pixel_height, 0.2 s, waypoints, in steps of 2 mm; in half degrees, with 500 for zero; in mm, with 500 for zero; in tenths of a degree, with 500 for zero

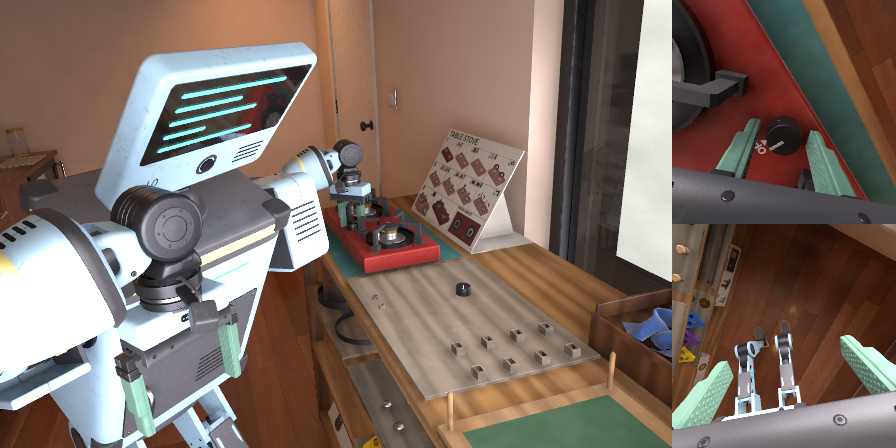R -195 370 502, 0 100 0, -63 0 -78, 110. L 7 512 1438, 0 100 0, -85 0 52, 48. Base. Camera 1479, -3 33 94, 100 8 0

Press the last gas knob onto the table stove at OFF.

R191391555 L351222484500500500500 B500500500
